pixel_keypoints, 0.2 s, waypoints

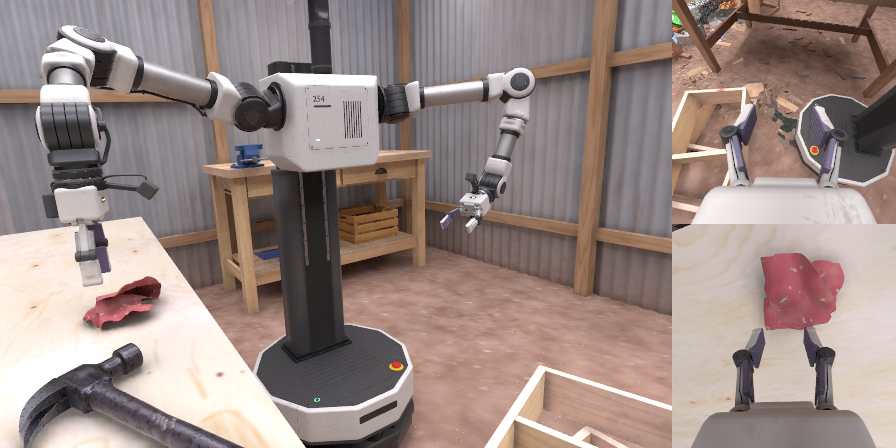R -374 73 630, 5 97 22, 32 19 -93, 51. L 347 6 1166, -66 58 -47, -65 -13 75, 70. Camera 1035, -6 -97 -22

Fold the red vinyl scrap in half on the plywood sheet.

R252464529271566516263582541 L638467500
